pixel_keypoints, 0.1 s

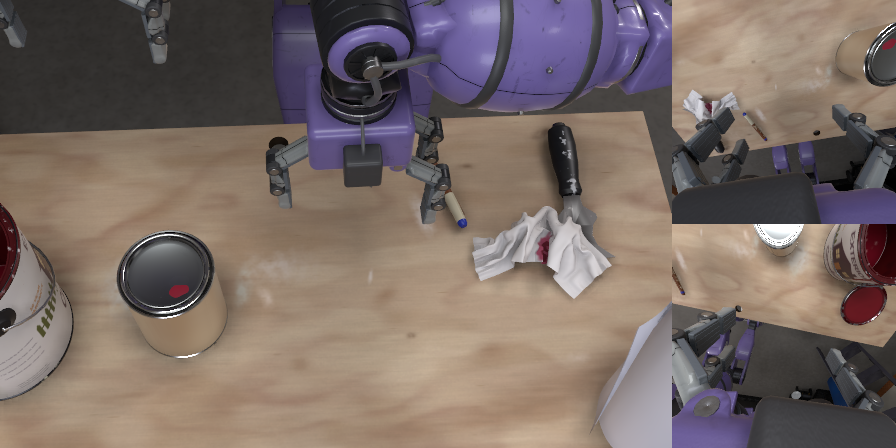R -243 -185 820, 1 49 87, -100 4 -2, 128. L 19 -28 836, 0 49 87, -100 6 -3, 128. Camera 1776, 0 -49 -87

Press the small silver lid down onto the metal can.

R220109500330217500182225500 L544327484463443487614430486
